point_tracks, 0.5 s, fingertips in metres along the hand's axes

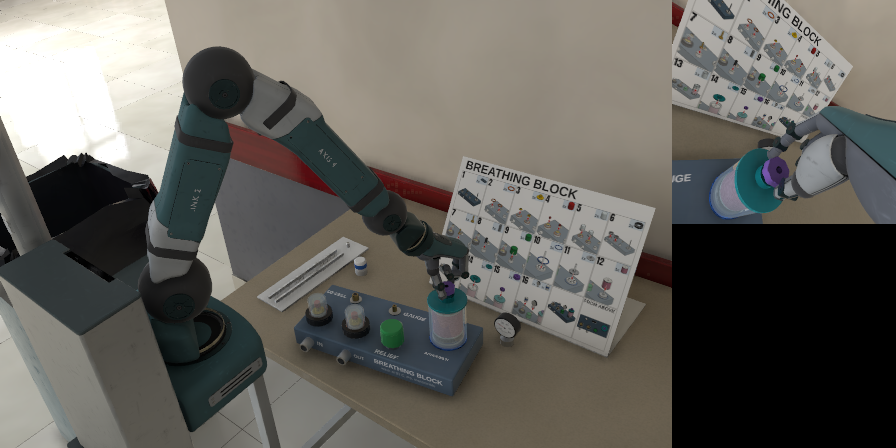R 209 116 1279, 12 83 54, 95 -26 19, 7, tips 0 31 125, 28 61 125, 7 44 70. Base. Camera 996, -12 -83 -54
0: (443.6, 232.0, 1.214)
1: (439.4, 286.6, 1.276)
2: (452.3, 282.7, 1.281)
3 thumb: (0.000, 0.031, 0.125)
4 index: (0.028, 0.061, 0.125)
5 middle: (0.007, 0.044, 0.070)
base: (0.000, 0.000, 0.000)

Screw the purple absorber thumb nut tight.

0: (443.6, 231.9, 1.214)
1: (441.1, 286.1, 1.277)
2: (450.8, 283.1, 1.281)
3 thumb: (0.018, 0.036, 0.123)
4 index: (0.017, 0.058, 0.123)
